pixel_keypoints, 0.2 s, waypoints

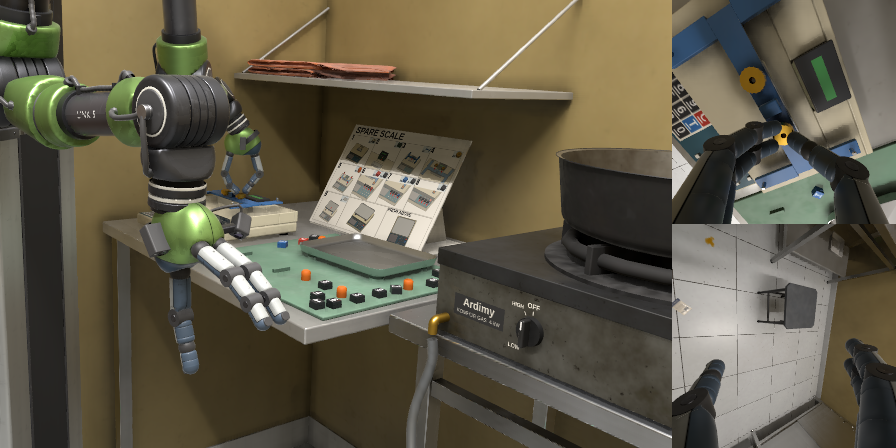R -112 116 732, 41 89 -19, 64 -43 -63, 126, tips 0 -75 146, 12 74 147, -12 74 147. L -239 -89 1809, -6 97 22, 99 3 15, 6, tips 0 12 144, 12 -11 145, -12 -12 146. Base. Camera 423, 5 -98 -21

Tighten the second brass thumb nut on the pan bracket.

R347509500t500500500i500500500m500500500 L405374500408445496401444503t500495498i500503499m500505498 B500500500
